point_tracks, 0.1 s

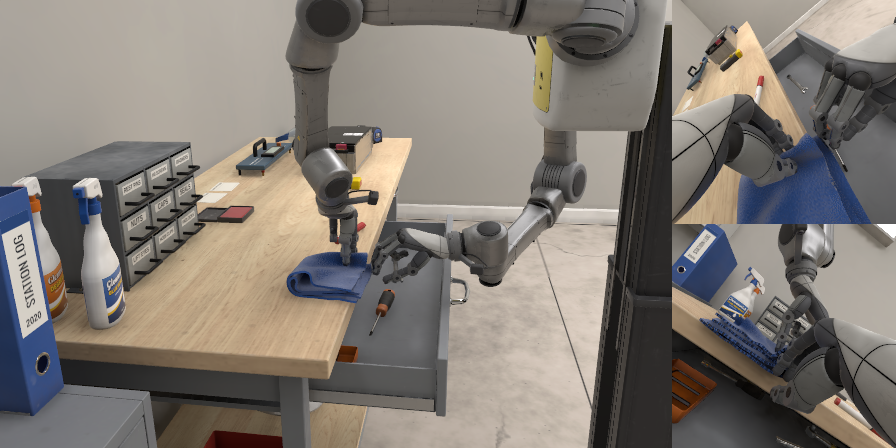R 102 104 1361, -70 66 28, -71 -68 -17, 14, tips 16 36 134, 26 66 135, 7 66 136, -11 44 71. L 23 69 1356, 3 95 31, -16 31 -94, 3, tips 16 -38 135, 26 -57 136, 7 -59 135, -11 -44 70. Camera 688, -3 -95 -32
0: (423.9, 235.1, 1.328)
1: (388.0, 277.0, 1.364)
2: (377.0, 266.5, 1.358)
3: (0.016, 0.036, 0.134)
4: (0.026, 0.066, 0.135)
5: (0.007, 0.066, 0.136)
6: (-0.011, 0.044, 0.071)
10: (344.8, 201.5, 1.319)
11: (345.2, 257.4, 1.345)
12: (346.8, 253.5, 1.367)
13: (0.016, -0.038, 0.135)
14: (0.026, -0.057, 0.136)
15: (0.007, -0.059, 0.135)
16: (-0.011, -0.044, 0.070)

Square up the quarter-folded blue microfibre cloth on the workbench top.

4: (0.026, 0.065, 0.136)
10: (346.7, 201.9, 1.318)
11: (347.2, 257.6, 1.347)
12: (348.5, 254.2, 1.365)
13: (0.017, -0.041, 0.134)
14: (0.025, -0.055, 0.134)
15: (0.007, -0.058, 0.135)
